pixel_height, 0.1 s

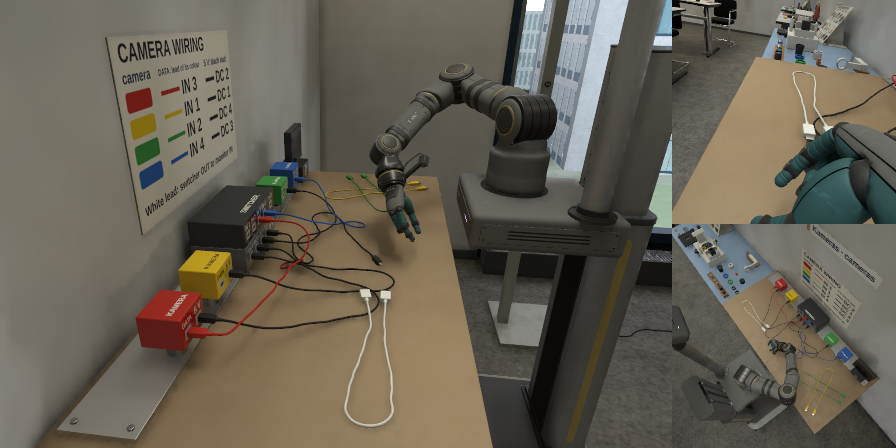R 175 430 918, 51 82 -26, -46 0 -89, 17, tips 12 18 105, 13 60 105, 6 36 62. Base. Camera 495, 0 41 91, 100 -1 0

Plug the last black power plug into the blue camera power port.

R402238055500527500501t500500500m500500500
